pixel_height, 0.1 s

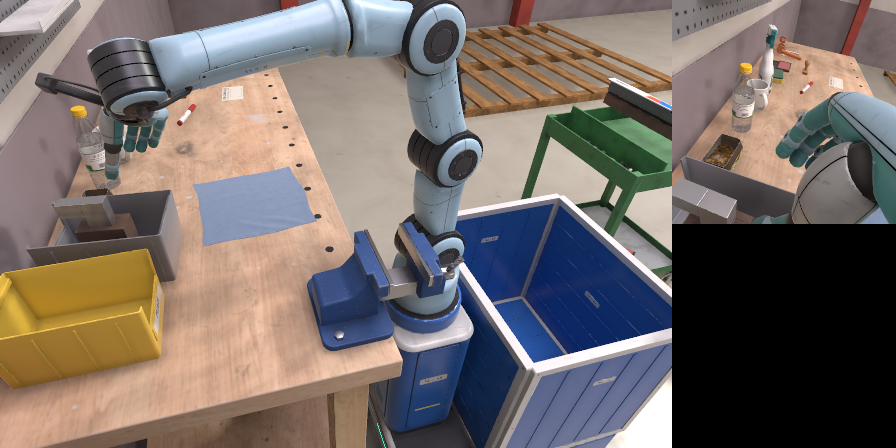R -391 384 671, -42 91 6, -13 -12 98, 63, tips 18 16 148, 25 96 149, 5 96 149, -15 96 144, -33 99 130. Camera 639, -1 63 78, 100 2 0

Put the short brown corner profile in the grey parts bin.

done
